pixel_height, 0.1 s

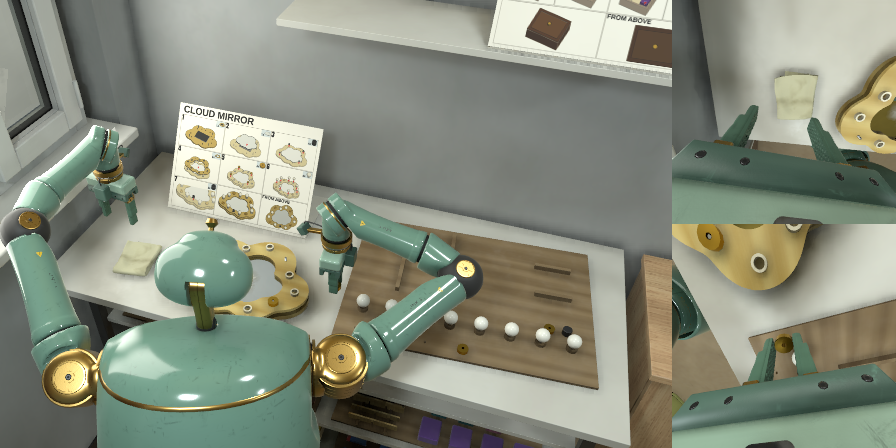R 21 1072 1048, 0 100 -1, 28 1 96, 25. L -518 1022 1227, 0 100 0, 92 0 -40, 70. Base. Camera 1163, 1 65 76, 100 -2 0

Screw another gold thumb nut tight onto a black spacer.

R324277092501481500476 L119214141 B500500500
